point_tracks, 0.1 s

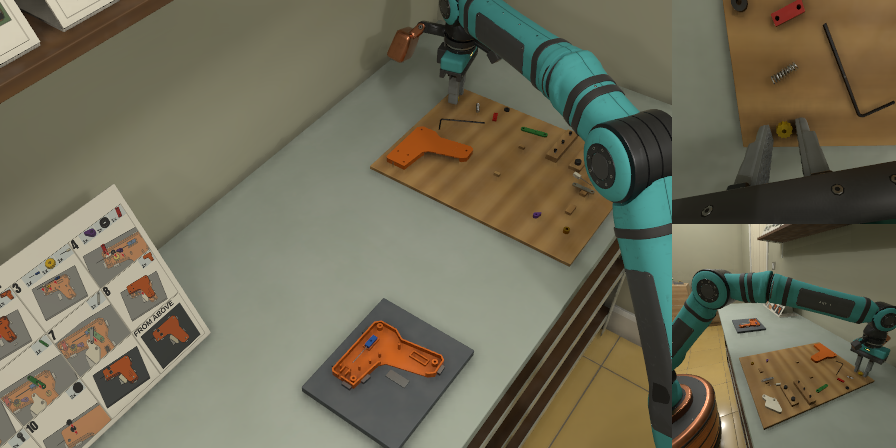R 262 -285 1683, 4 69 73, -44 66 -61, 25. Camera 1060, -4 -69 -73
0: (459.5, 45.7, 1.596)
1: (458.6, 86.8, 1.697)
2: (451.5, 98.5, 1.669)

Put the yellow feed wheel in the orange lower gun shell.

0: (459.7, 45.6, 1.595)
1: (457.9, 88.2, 1.693)
2: (452.7, 96.8, 1.672)
